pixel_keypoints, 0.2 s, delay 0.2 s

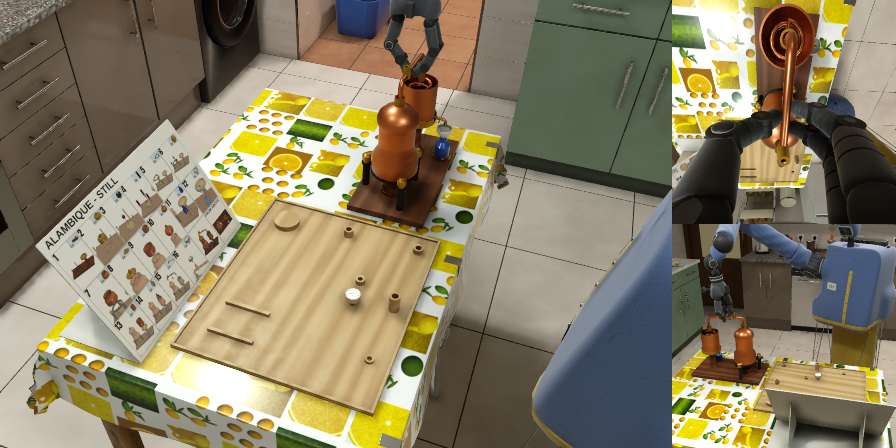R 172 -360 1482, 1 81 58, 94 20 -29, 5, tips 0 -12 176, 15 16 177, -15 15 177. Base. Camera 1046, 0 -74 -67

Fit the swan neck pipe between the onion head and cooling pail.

R577186502567263503581266501t500496500i500504500m500504500 B500500500
